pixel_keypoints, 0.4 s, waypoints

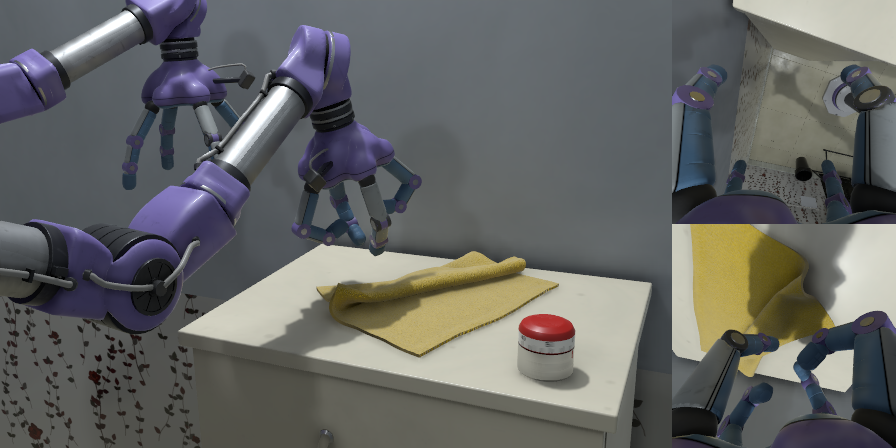R 47 24 1092, 27 89 37, -41 -24 88, 38, tips 0 -23 177, 34 0 132, 0 35 179, -34 0 132. L -241 -93 1259, 6 96 26, 57 18 -80, 195, tips 0 110 179, 110 0 179, 0 -110 179, -110 0 179. Camera 404, -3 -96 -27

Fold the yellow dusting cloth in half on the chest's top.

R482429498504554495492537494t500500500i500500500m500500500r500499500 L349309501384429500332405501
